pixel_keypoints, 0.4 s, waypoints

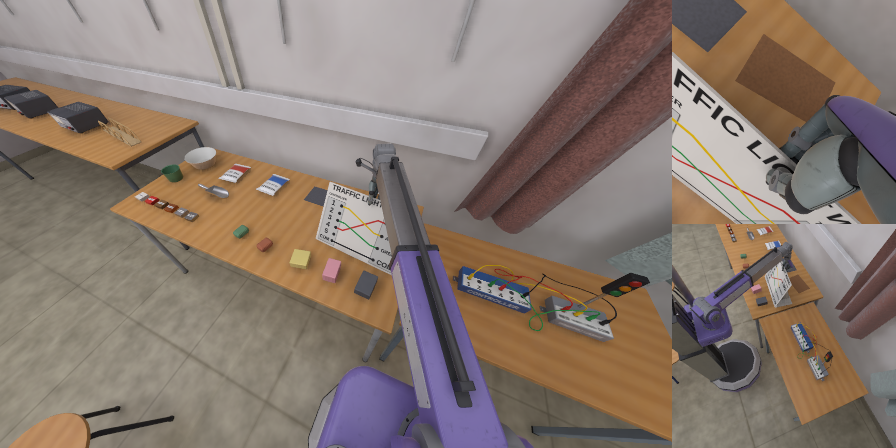R 149 -94 965, -24 92 30, 35 -21 91, 0, tips 16 41 122, 22 53 121, 8 52 123, -12 51 120, -28 50 106. Base. Head 23 49. Camera 907, 0 -66 -75

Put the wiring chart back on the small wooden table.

R541425482532467488533467488t505533479i497482491m497486493r501493497l500500500 E500500
